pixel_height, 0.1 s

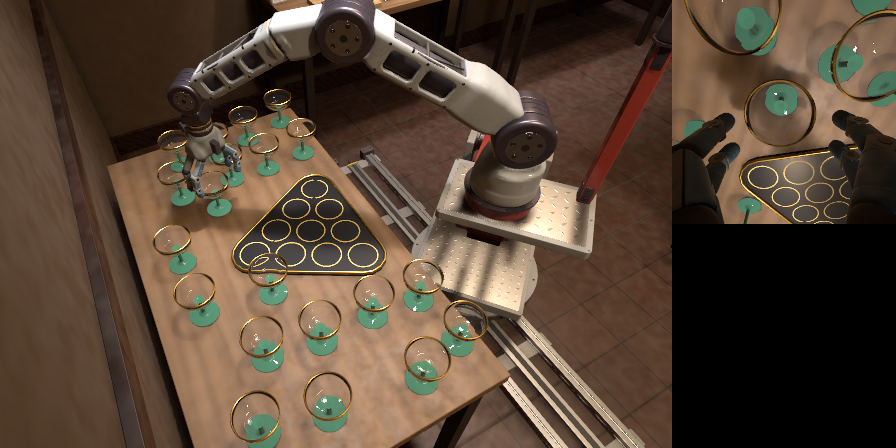R -331 805 887, 0 100 0, 64 0 77, 104, tips 18 -60 147, 18 60 147, -18 60 147, -18 -60 146. Base. Camera 927, -2 75 67, 100 2 0

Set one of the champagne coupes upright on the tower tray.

R211175122500515500501t500499500i500500500m500500500r500500500 B500500500
